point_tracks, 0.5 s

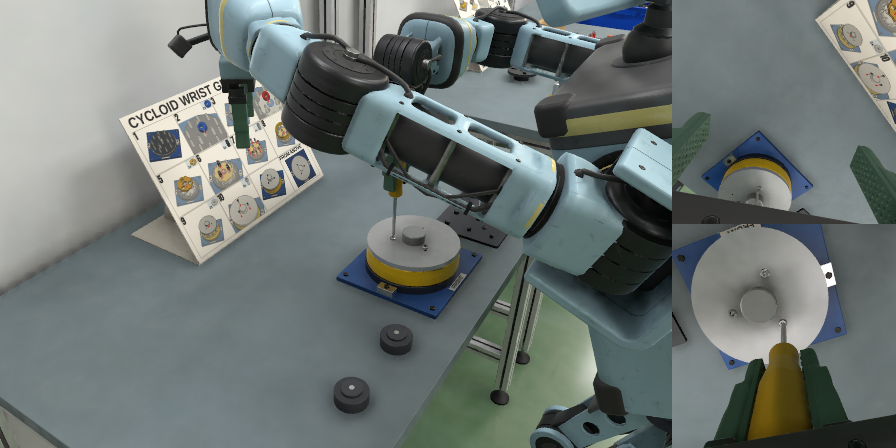R 103 -75 1031, 1 84 54, -62 43 -66, 27. L -144 -158 957, 1 84 55, -7 -55 84, 110. Base. Camera 688, 0 -84 -54
0: (398.7, 113.1, 0.966)
1: (402.6, 173.9, 1.047)
2: (387.3, 184.2, 1.016)
10: (237.0, 47.8, 0.891)
11: (246.5, 107.4, 1.011)
12: (241.6, 140.7, 0.903)
base: (0.000, 0.000, 0.000)

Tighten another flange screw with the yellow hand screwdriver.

0: (398.7, 113.2, 0.965)
1: (392.9, 176.4, 1.039)
2: (397.3, 181.9, 1.022)
10: (237.1, 48.2, 0.892)
11: (246.5, 107.8, 1.011)
12: (241.6, 141.1, 0.903)
